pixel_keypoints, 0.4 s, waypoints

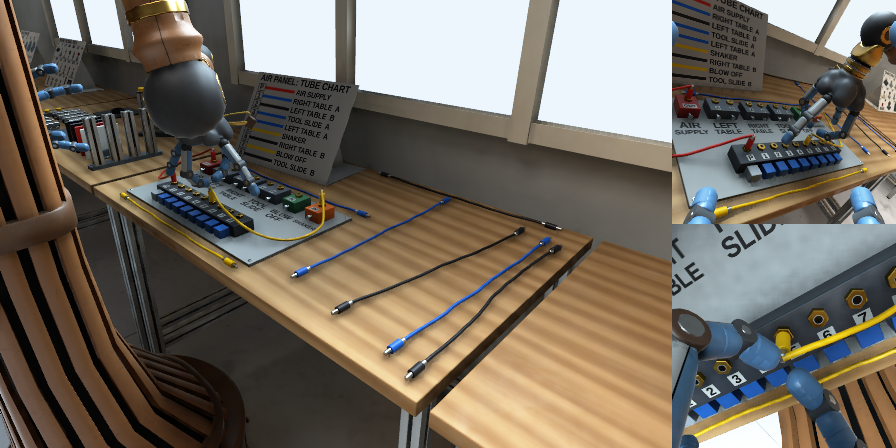R -303 -96 1145, 1 90 44, -50 39 -78, 14, tips 0 -18 162, 135 0 166, 0 16 162, -135 0 166. L -663 -279 1169, 98 -10 16, 4 -71 -70, 195, tips 0 110 179, 110 0 179, 0 -109 179, -109 0 179. Camera 505, 0 -90 -44

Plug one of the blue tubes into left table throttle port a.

R390346491403416494389424488t500495500i511500492m500507500r489500492 L180335500t500501500i500500500m500500500r499500500
